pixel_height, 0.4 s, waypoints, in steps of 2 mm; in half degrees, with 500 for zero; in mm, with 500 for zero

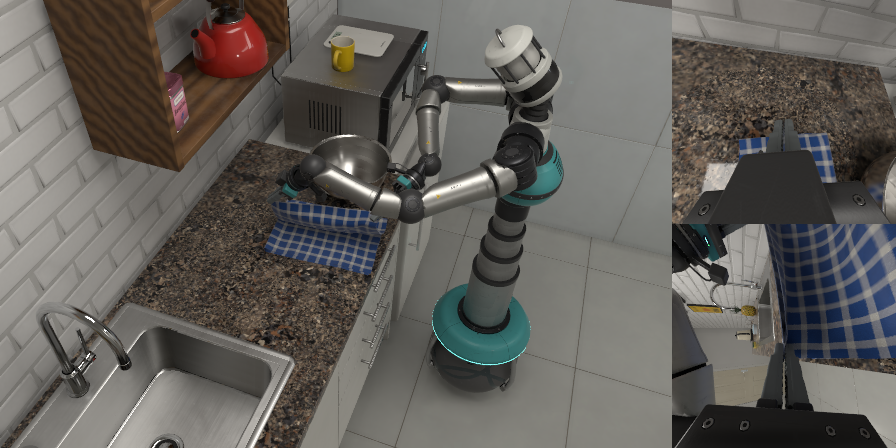R 113 1213 1268, -70 35 -62, 26 94 24, 3. L -182 1192 1329, -55 77 34, 27 -22 94, 2. Camera 2241, 0 70 72, 100 0 0

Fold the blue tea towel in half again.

R373226502503496497497 L269208512499498502502
